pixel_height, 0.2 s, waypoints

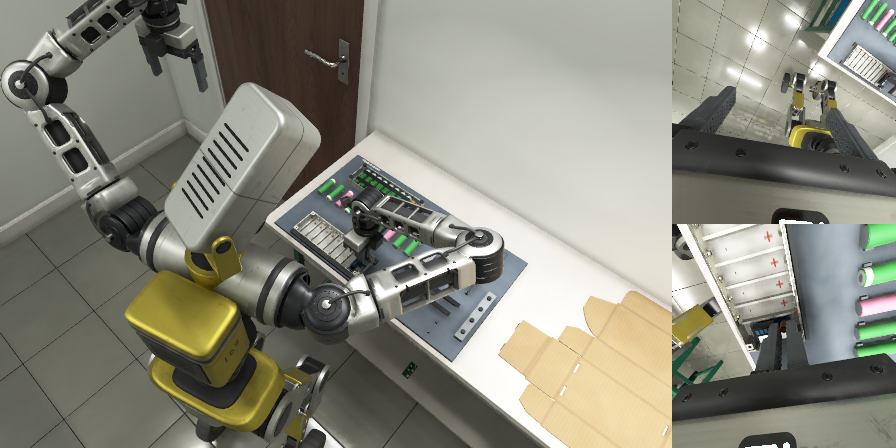R 87 1033 669, 0 100 0, 67 0 74, 8. L -324 628 854, 0 100 0, 90 0 -44, 110. Base. Camera 1076, 1 80 60, 100 -2 0

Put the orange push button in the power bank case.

R362255039500500500497 L179076448 B500500500
